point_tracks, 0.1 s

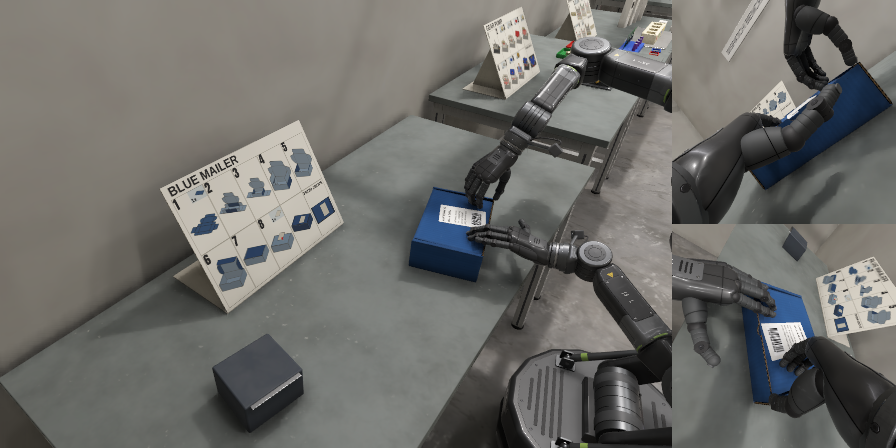R 396 -64 1218, 3 75 66, -88 34 -35, 44, tips 15 17 125, 21 76 125, 4 77 125, -12 76 121, -27 79 109. L 372 70 1138, -66 39 65, 62 76 18, 60, tips 116 -42 49, 22 -115 120, 4 -118 124, -13 -113 119, -31 -112 97. Base. Camera 1550, 1 -80 -60
0: (496.0, 160.0, 1.139)
1: (496.1, 194.7, 1.229)
2: (477.3, 202.6, 1.207)
3: (0.015, 0.017, 0.125)
4: (0.021, 0.076, 0.125)
5: (0.004, 0.077, 0.125)
6: (-0.012, 0.076, 0.121)
7: (-0.027, 0.079, 0.109)
10: (533.9, 233.4, 1.061)
11: (497.1, 263.9, 1.146)
12: (478.5, 239.3, 1.131)
13: (0.116, -0.042, 0.049)
14: (0.022, -0.115, 0.120)
15: (0.004, -0.118, 0.124)
16: (-0.013, -0.113, 0.119)
17: (-0.031, -0.112, 0.097)
base: (0.000, 0.000, 0.000)

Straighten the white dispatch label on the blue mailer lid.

0: (495.1, 159.9, 1.140)
1: (495.3, 194.6, 1.231)
2: (476.6, 202.5, 1.208)
3: (0.014, 0.017, 0.124)
4: (0.022, 0.076, 0.126)
7: (-0.028, 0.079, 0.109)
10: (532.9, 235.6, 1.065)
11: (495.8, 264.4, 1.148)
12: (480.2, 244.9, 1.138)
14: (0.023, -0.118, 0.119)
15: (0.005, -0.108, 0.126)
16: (-0.012, -0.108, 0.122)
17: (-0.031, -0.111, 0.097)
